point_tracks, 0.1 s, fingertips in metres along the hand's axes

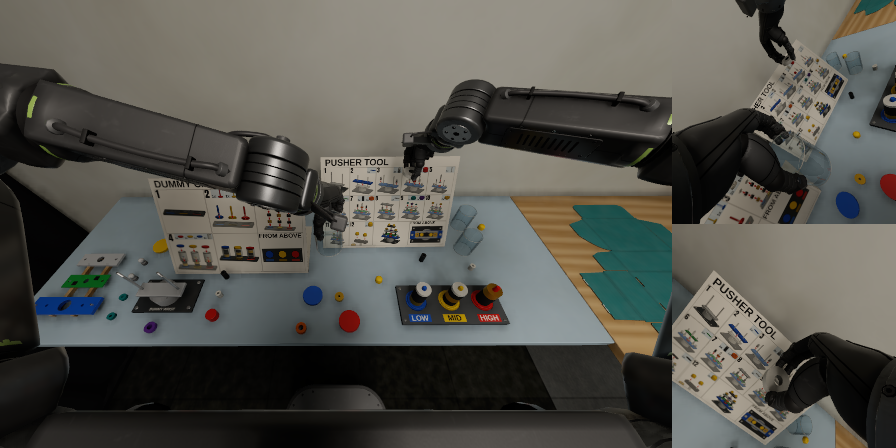R 183 -131 541, 0 64 77, -3 -77 64, 31, tips 13 15 104, 20 59 105, 5 59 105, -9 36 47, -18 35 43. L -16 -2 434, 0 64 77, -43 69 -58, 52, tips 13 -6 105, 19 -71 105, 6 -71 105, -9 -36 47, -19 -35 43. Base. Head 0 50. Camera 652, 0 -64 -77
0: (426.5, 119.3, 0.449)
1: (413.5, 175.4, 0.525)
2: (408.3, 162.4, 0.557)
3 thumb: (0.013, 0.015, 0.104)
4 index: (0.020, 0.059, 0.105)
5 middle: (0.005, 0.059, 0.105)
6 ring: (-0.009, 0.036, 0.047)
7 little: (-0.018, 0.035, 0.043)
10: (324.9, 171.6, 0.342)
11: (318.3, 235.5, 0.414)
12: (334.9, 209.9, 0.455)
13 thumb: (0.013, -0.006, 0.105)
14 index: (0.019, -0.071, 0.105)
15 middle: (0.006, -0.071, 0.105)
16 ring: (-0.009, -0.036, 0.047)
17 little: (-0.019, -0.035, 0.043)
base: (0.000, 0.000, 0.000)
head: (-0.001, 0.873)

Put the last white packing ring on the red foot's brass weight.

0: (426.4, 119.3, 0.448)
1: (412.6, 173.4, 0.529)
2: (408.9, 164.2, 0.552)
3 thumb: (0.014, 0.031, 0.101)
4 index: (0.019, 0.051, 0.104)
5 middle: (0.005, 0.052, 0.103)
7 little: (-0.018, 0.034, 0.043)
10: (324.6, 171.6, 0.342)
11: (320.0, 232.7, 0.418)
12: (333.2, 212.3, 0.451)
13 thumb: (0.014, -0.022, 0.104)
14 index: (0.019, -0.064, 0.105)
15 middle: (0.005, -0.062, 0.104)
17 little: (-0.018, -0.036, 0.043)
base: (-0.009, -0.047, -0.001)
